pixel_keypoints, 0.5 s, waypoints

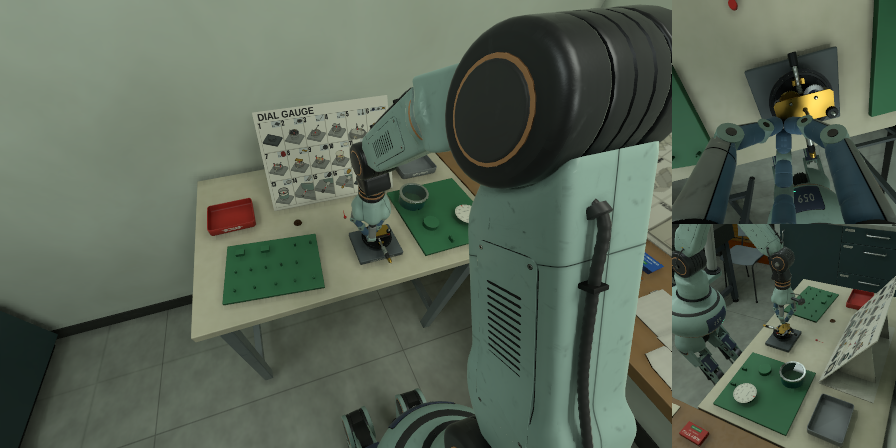R 90 23 718, 7 60 79, 89 33 -33, 3, tips 0 -10 145, 8 4 145, -8 4 145. Base. Head -17 50. Camera 649, 0 -64 -77

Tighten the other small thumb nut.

R534466495527516482537505511t500493501i507503501m493504501 B500500500
